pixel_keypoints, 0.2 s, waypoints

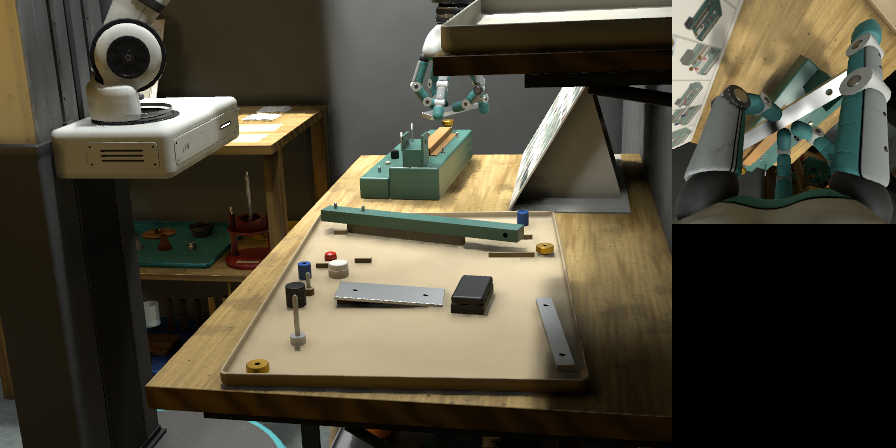R 198 -202 1657, -3 97 23, -83 -15 53, 18, tips 0 -17 134, 100 -32 140, 10 13 132, -10 14 132, -89 -29 145. Base. Camera 438, -6 -96 -29

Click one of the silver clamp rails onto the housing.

R615215535615314539603313532t500506495i500500500m501495498r499496499l500500500 B500500500
